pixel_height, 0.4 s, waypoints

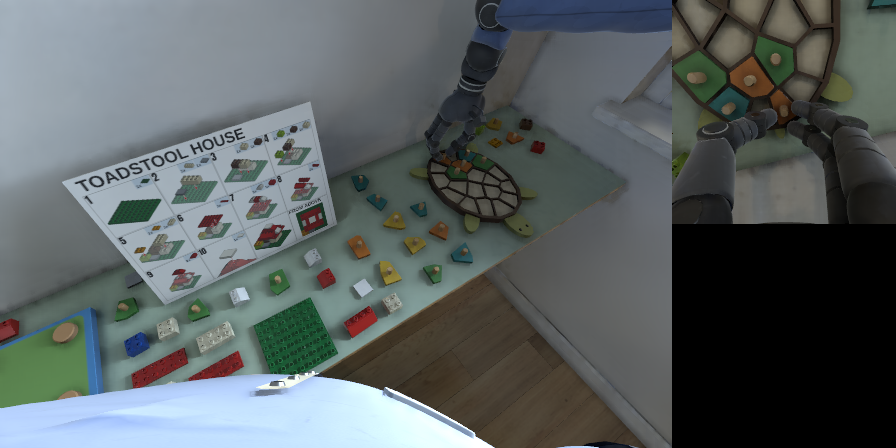R 305 566 653, -5 100 -4, -98 -6 -20, 15, tips 0 -21 176, 15 19 178, -15 16 177. Base. Camera 612, 0 82 58, 100 0 0

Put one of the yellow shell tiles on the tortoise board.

R444148051500500500503t500500500i500500500m500504501
